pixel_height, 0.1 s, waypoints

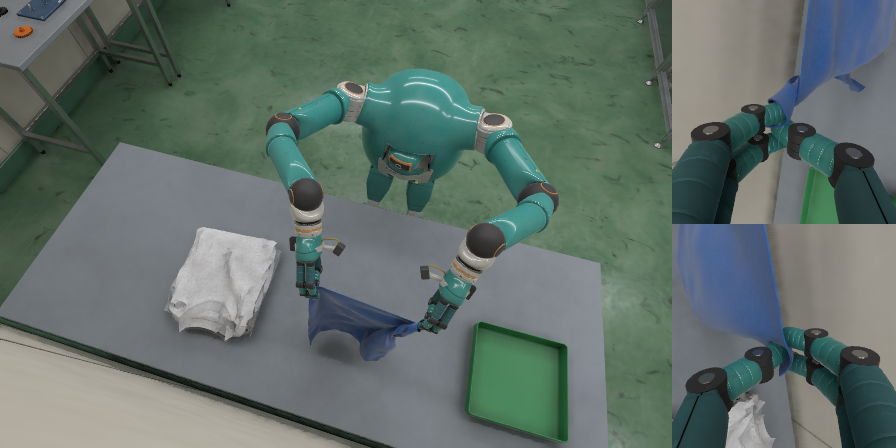R -48 852 277, 4 74 -67, -30 -63 -72, 0, tips 0 -5 144, 12 5 145, -12 6 145. L 212 851 200, -40 75 -54, 14 63 77, 0, tips 0 -1 142, 12 -4 146, -12 -1 144. Base. Camera 1218, 1 88 47, 100 -1 0

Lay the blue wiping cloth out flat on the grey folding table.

R312290366t500512493i500492496m500489496 L426323367502499502500t500493495i500511495m500507497 B500500500
